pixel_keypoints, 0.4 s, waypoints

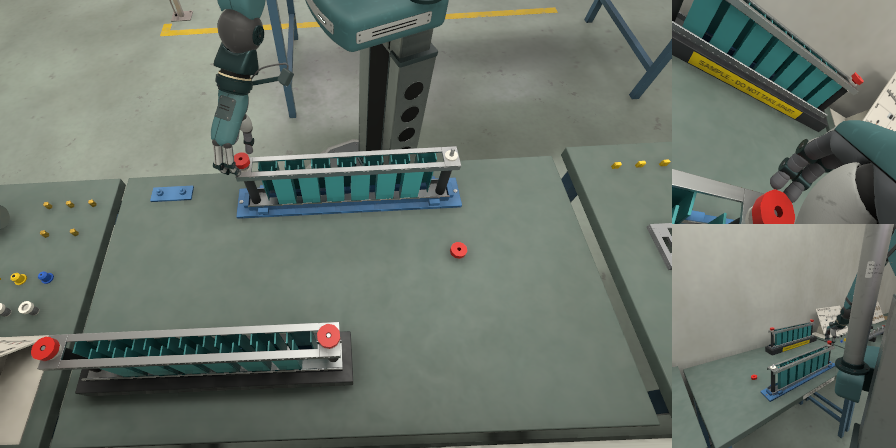R -193 -133 790, 3 50 86, -43 78 -44, 42, tips 15 18 125, 24 76 125, 6 76 126. Base. Camera 773, -4 -50 -86

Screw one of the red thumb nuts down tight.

R386323477410378479394407482t500500500i500500500m500500500 B500500500
